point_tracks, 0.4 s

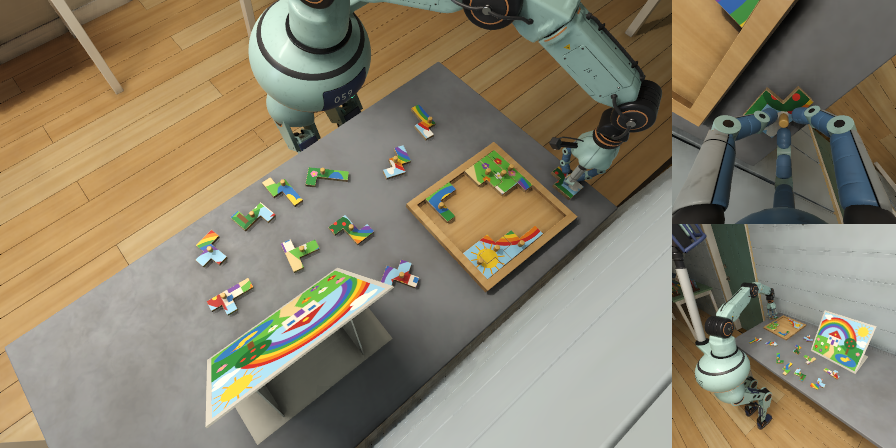R 576 -119 1042, 1 42 91, 62 -71 32, 20, tips 0 -17 147, 16 9 146, -15 9 147. Base. Camera 932, -2 -42 -91
0: (597.6, 145.6, 0.933)
1: (567.2, 180.0, 1.035)
2: (574.4, 169.0, 1.048)
3: (0.000, -0.017, 0.147)
4: (0.016, 0.009, 0.146)
5: (-0.015, 0.009, 0.147)
base: (0.000, 0.000, 0.000)

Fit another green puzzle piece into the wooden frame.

0: (597.6, 145.6, 0.933)
1: (568.5, 178.0, 1.038)
2: (573.2, 170.8, 1.046)
3: (0.000, -0.010, 0.147)
4: (0.010, 0.006, 0.146)
5: (-0.009, 0.005, 0.147)
